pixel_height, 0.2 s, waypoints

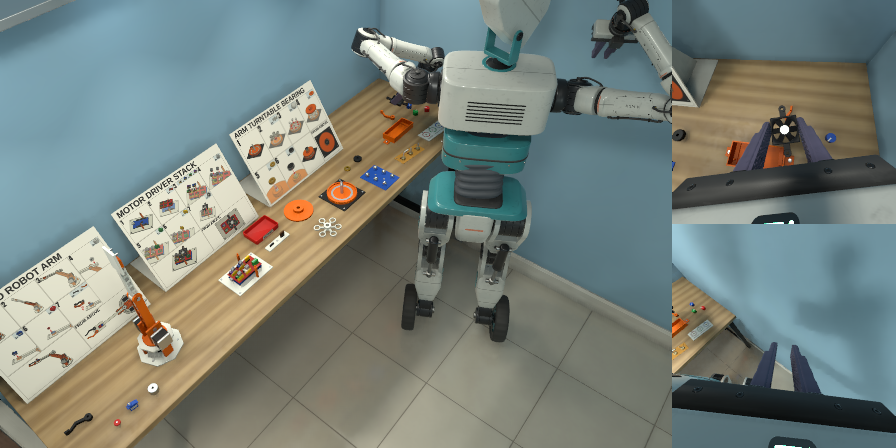R 796 923 1585, 10 82 57, 98 0 -18, 25. L 197 1292 1933, -52 82 24, 43 1 90, 49. Base. Camera 1403, -3 72 69, 100 4 0

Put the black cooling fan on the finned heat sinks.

R600053481500500500500 L396097112500500500490 B489500530
